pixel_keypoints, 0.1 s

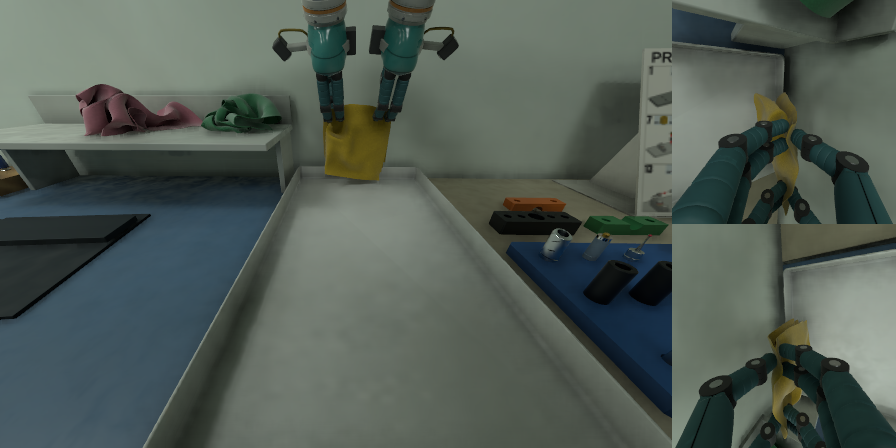R 92 -217 438, -5 48 88, -3 88 -48, 0, tips 0 -15 145, 12 2 146, -12 1 147. L -3 -217 440, 8 48 87, 3 -88 48, 0, tips 0 15 145, 12 -3 146, -12 -1 147. Base. Head 0 31. Camera 1056, 0 -85 -52

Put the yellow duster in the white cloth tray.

R563236513t500514494i500490495m500488494 L491240515498340508497347514t500486494i500510495m500512494 B500500500 E500499
